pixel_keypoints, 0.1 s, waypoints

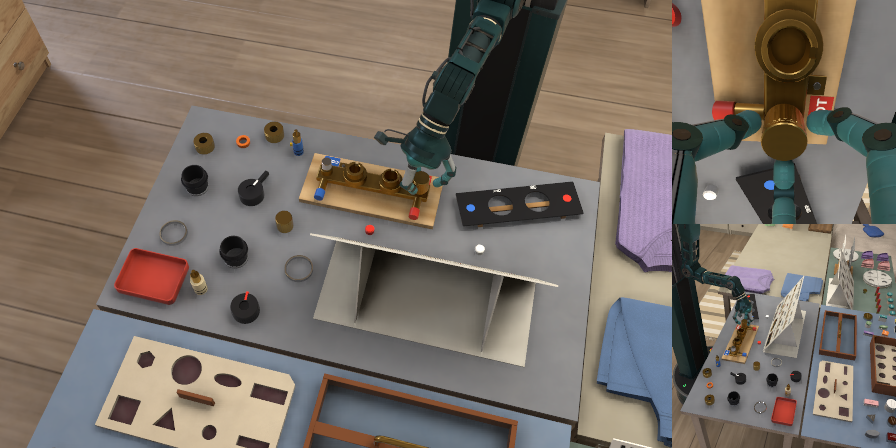R 184 -95 1520, 4 52 85, 67 -65 37, 43, tips 0 -30 153, 26 15 152, -26 15 153. Base. Camera 1321, -3 -52 -85

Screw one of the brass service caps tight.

R589379500576443502593420499t500505500i496498500m504497500 B500500500
